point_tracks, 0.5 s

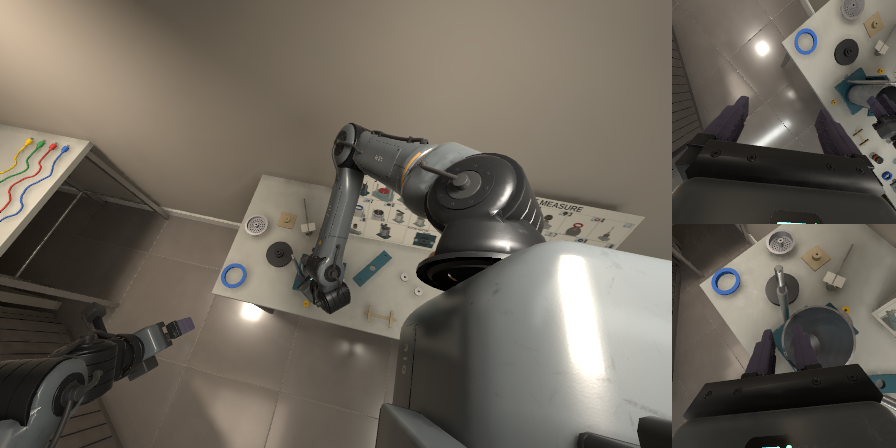R -98 161 833, -44 -8 89, 68 -67 28, 28. L -368 243 561, -10 19 98, 88 -44 18, 94. Camera 1007, 0 -44 -90
0: (318.8, 284.4, 0.725)
1: (298.8, 278.9, 0.826)
2: (309.5, 268.1, 0.839)
10: (125.3, 351.9, 0.444)
11: (189.6, 322.3, 0.571)
12: (136.8, 349.8, 0.551)

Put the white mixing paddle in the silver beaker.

0: (318.9, 259.3, 0.704)
1: (300.5, 257.9, 0.808)
2: (312.2, 247.9, 0.821)
10: (125.4, 351.8, 0.444)
11: (189.7, 322.3, 0.571)
12: (137.0, 349.7, 0.551)
